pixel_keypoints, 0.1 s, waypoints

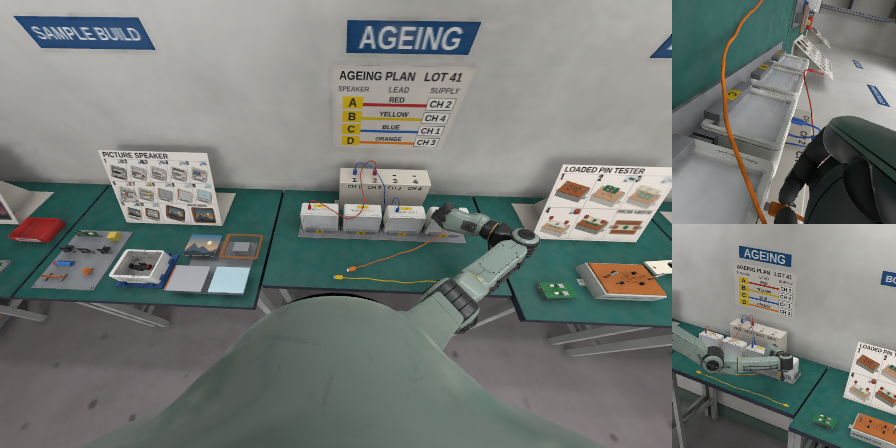R 405 -51 849, -4 -52 85, -100 -5 -8, 0, tips 19 44 130, 24 68 133, 8 54 75, -13 51 67. Base. Camera 1575, 0 -58 -81

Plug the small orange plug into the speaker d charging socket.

R620504504609480504602479503t506518490i504483488m500499501r500500500 B500500500
